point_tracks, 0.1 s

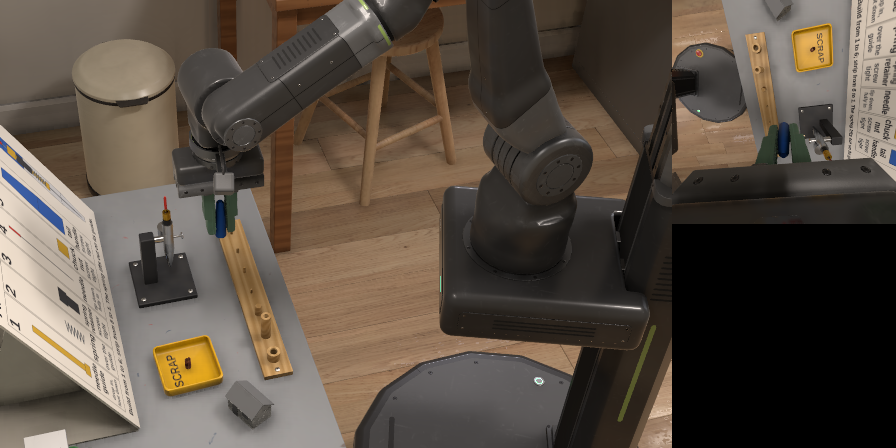R -155 -2 1501, -4 73 69, -97 15 -21, 15. Camera 1991, 5 -73 -69
0: (216.6, 152.5, 1.418)
1: (232.1, 219.5, 1.505)
2: (206.7, 223.3, 1.497)

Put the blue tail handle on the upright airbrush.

0: (201.6, 136.3, 1.414)
1: (210.9, 203.5, 1.500)
2: (198.3, 209.4, 1.491)
